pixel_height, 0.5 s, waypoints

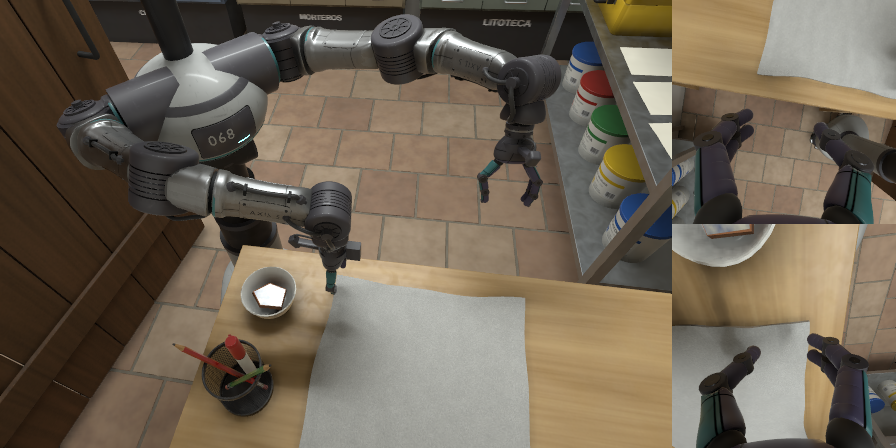R -34 603 347, 0 100 1, 18 -1 98, 38, tips 0 -25 96, 8 24 97, -8 24 96. L 233 497 416, -4 90 -42, -100 0 8, 50, tips 0 31 96, 8 -30 97, -8 -30 97. Camera 660, -4 80 60, 100 6 0

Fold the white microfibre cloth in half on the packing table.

R340278047500499500501t500500500i500500500m500501500 L505196162500500500501t500499500i500500500m500500500
